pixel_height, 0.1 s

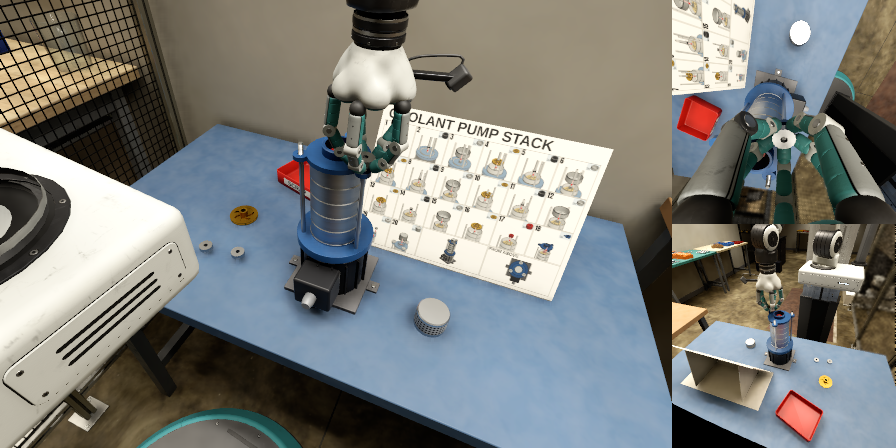R 50 271 432, 0 100 0, -88 0 -48, 21, tips 0 -19 146, 18 -6 147, 11 15 146, -11 15 146, -18 -6 146. Base. Camera 584, 2 68 73, 100 -3 0

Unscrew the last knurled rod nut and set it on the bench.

R365155316500500500485t500512494i481505490m490485490r511486489l517506490 B500500500
